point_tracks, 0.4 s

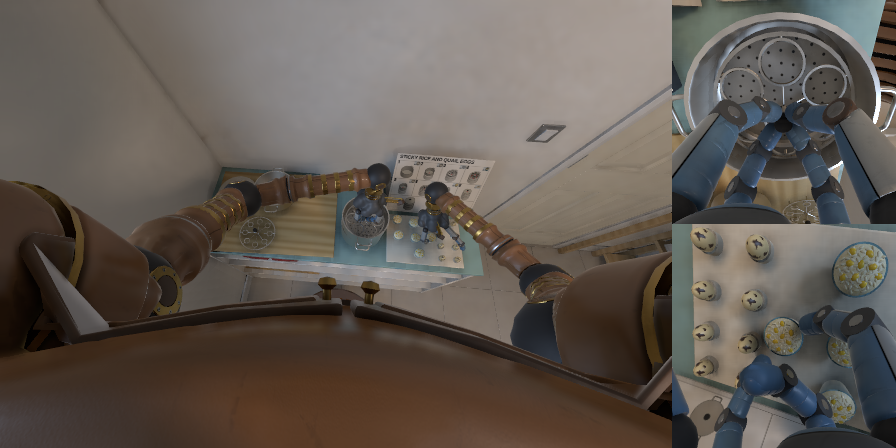R 446 50 1050, 26 59 77, -70 -44 57, 96, tips 0 -141 158, 35 0 179, 0 -26 113, -34 0 179. L 131 -36 964, 0 40 92, 61 72 -32, 13, tips 0 15 179, 16 -1 180, -1 -18 179, -17 0 179. Base. Camera 1050, 0 -40 -92
0: (432.1, 218.1, 0.958)
1: (442.2, 239.5, 1.017)
2: (419.0, 228.0, 1.083)
3: (0.000, -0.141, 0.158)
4: (0.035, 0.000, 0.179)
5: (0.000, -0.026, 0.113)
6: (-0.034, 0.000, 0.179)
10: (369.5, 201.0, 0.854)
11: (368.0, 217.5, 0.958)
12: (362.9, 212.0, 0.969)
13: (0.000, 0.015, 0.179)
14: (0.016, -0.001, 0.180)
15: (-0.001, -0.018, 0.179)
16: (-0.017, 0.000, 0.179)
base: (0.000, 0.000, 0.000)

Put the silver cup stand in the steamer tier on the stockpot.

0: (432.2, 220.8, 0.969)
1: (442.1, 241.7, 1.029)
2: (419.3, 230.2, 1.094)
6: (-0.035, 0.000, 0.179)
10: (368.3, 204.5, 0.879)
11: (366.1, 219.0, 0.986)
12: (363.1, 215.7, 0.992)
13: (-0.001, 0.002, 0.171)
14: (-0.003, 0.000, 0.168)
15: (-0.001, 0.001, 0.168)
16: (-0.002, -0.001, 0.170)
